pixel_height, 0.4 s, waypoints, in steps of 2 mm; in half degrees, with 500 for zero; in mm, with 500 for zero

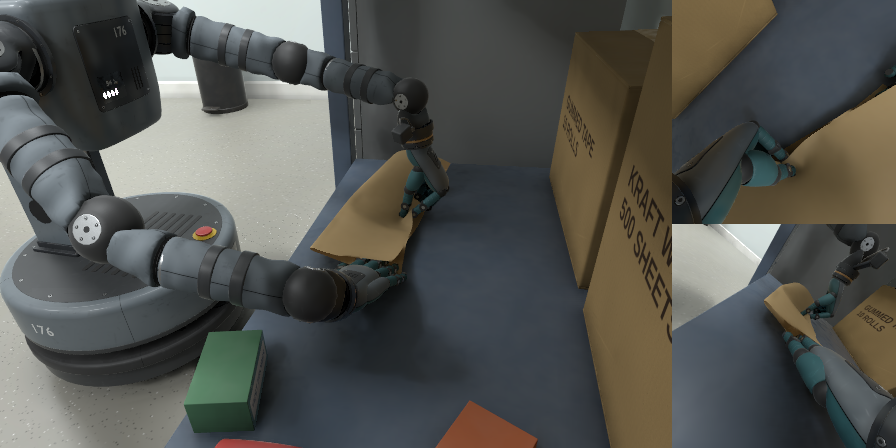R -2 490 542, 10 97 22, 42 -24 87, 31, tips 56 103 75, 27 143 97, 4 155 100, -17 144 99, -40 121 88. L 111 437 770, -44 89 13, -85 -46 27, 0, tips 17 -39 126, 19 -51 126, 6 -45 63, -10 -43 56, -22 -42 51. Camera 681, -4 51 86, 100 7 0

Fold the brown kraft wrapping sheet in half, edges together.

R353320092497499503498t500500500i499497505m500498502r500504495l500502497 L408214119500500500500t499481494i500514494m500500500r500500500l500500500
